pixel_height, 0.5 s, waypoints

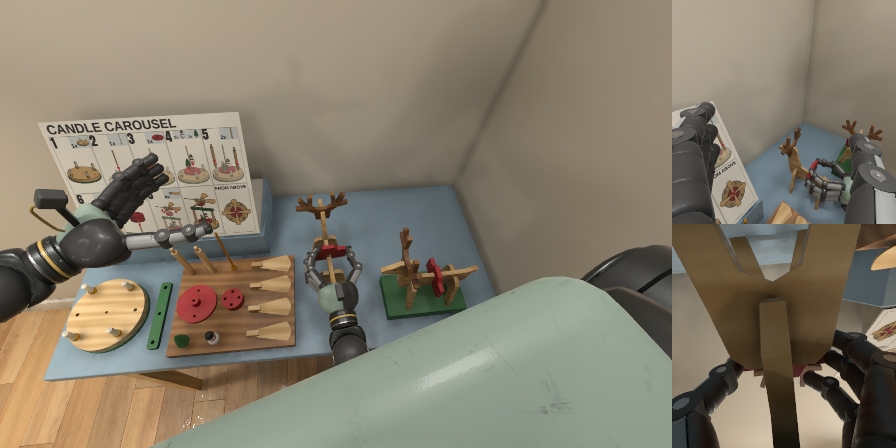R -15 656 345, -20 0 98, -98 -2 -20, 78, tips 0 -49 144, 23 46 146, 0 47 147, -23 26 145. L -246 364 288, 73 7 68, 68 5 -73, 126, tips 0 76 145, 23 -74 147, 0 -74 147, -23 -74 147. Base. Camera 778, 0 83 55, 100 0 0

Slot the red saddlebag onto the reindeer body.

R328255115500500500485t500528497i500479498m500479499r500500500 L174198414 B500500500
